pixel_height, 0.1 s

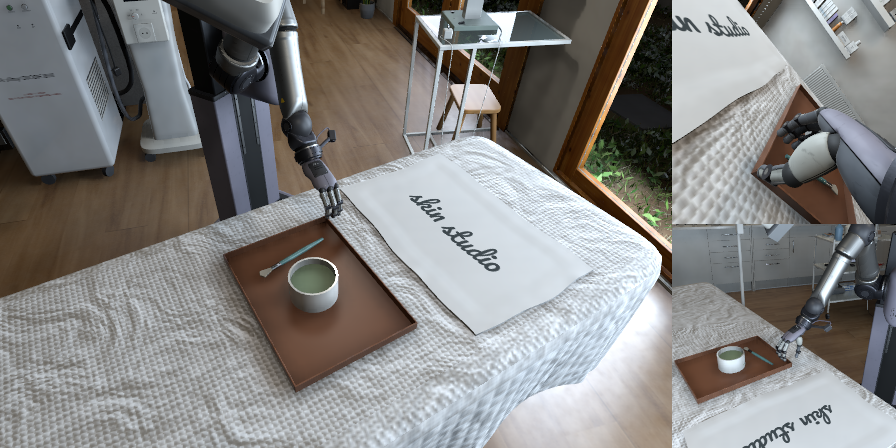R -15 671 804, 11 99 -9, 47 -13 -87, 43, tips 13 12 105, 18 67 106, 4 68 106, -11 68 102. Camera 727, 0 67 74, 100 0 0

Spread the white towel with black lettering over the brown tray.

R345193051511507490506t500497500i500503500m500503500r500504500
